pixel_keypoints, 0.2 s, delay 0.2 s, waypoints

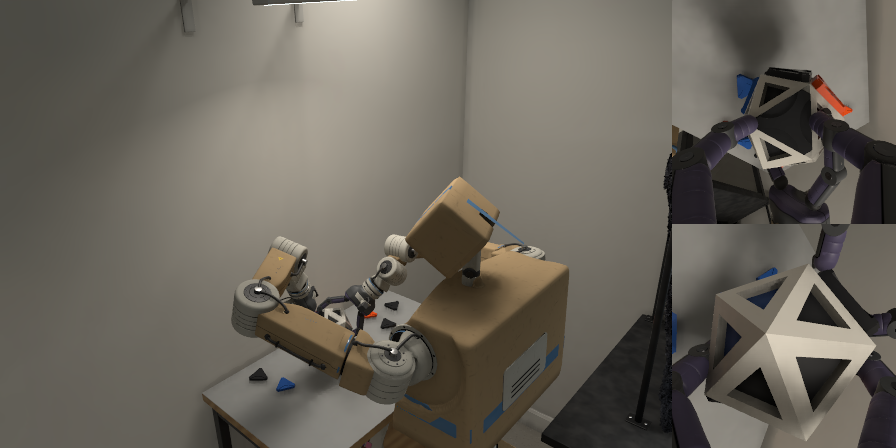R -13 291 1555, -71 68 17, -70 -71 -7, 87, tips 0 -53 145, 0 51 146. L -53 267 1504, 26 66 71, -36 -61 70, 43, tips 0 29 146, 0 -30 146. Base. Camera 1020, -5 -92 -38

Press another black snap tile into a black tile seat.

R525609499506667499484633500t500529498i500451489 L469607504479634501485654507t500492498i500513497 B500500500
